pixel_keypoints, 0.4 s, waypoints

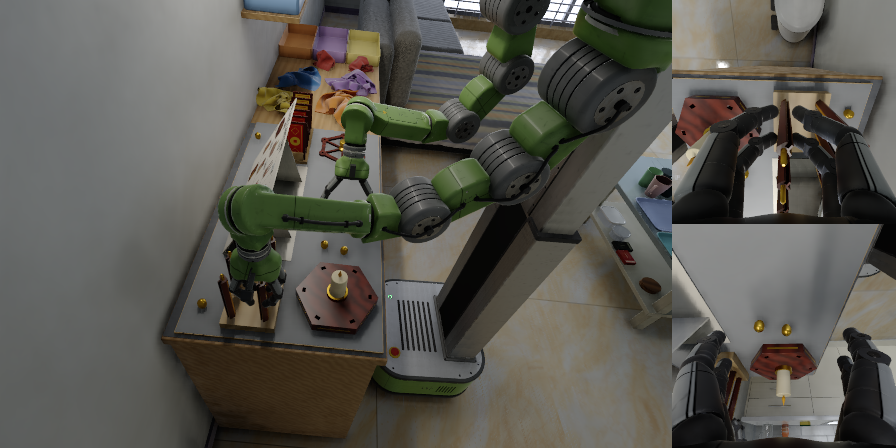R 31 -44 1020, -10 92 38, 99 11 1, 126, tips 19 -74 147, 18 74 147, -18 74 147, -18 -74 147. L -159 147 763, -8 67 73, -99 -10 -2, 14, tips 18 16 146, 18 -14 147, -18 -15 147, -18 15 147. Base. Camera 1645, 8 -67 -74

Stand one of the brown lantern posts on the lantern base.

R515413500i500500500m500500500r500499500 L420551500419602500429604500t500493500i500508500m500501500r500499500 B500500500
